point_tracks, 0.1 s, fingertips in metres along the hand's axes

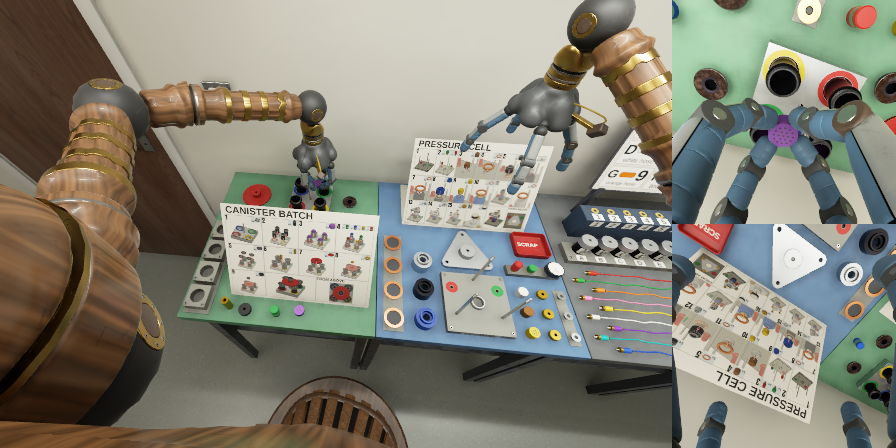R 424 -166 704, 0 57 82, -95 -25 18, 195, tips 0 -110 179, 109 0 179, 0 109 179, -109 0 179. L -63 -140 984, 0 56 83, -55 69 -47, 24, tips 0 20 179, 21 0 178, 0 -23 179, -23 0 179. Base. Camera 1720, 0 -57 -82
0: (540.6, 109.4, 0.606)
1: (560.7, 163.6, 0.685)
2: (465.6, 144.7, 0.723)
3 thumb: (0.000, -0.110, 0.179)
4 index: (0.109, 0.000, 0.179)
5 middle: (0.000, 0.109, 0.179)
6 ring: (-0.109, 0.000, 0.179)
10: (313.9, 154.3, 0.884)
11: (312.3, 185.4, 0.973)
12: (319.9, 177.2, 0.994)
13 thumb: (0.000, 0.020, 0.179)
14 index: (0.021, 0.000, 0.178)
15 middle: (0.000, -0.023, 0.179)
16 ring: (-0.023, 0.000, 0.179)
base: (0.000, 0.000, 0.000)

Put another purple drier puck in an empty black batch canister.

0: (540.4, 109.3, 0.605)
1: (560.6, 163.5, 0.684)
2: (465.4, 144.7, 0.723)
10: (297.4, 157.4, 0.878)
11: (298.9, 187.5, 0.969)
12: (303.7, 181.8, 0.984)
13 thumb: (0.000, 0.012, 0.175)
14 index: (0.012, 0.000, 0.174)
15 middle: (-0.001, -0.010, 0.172)
16 ring: (-0.010, 0.000, 0.173)
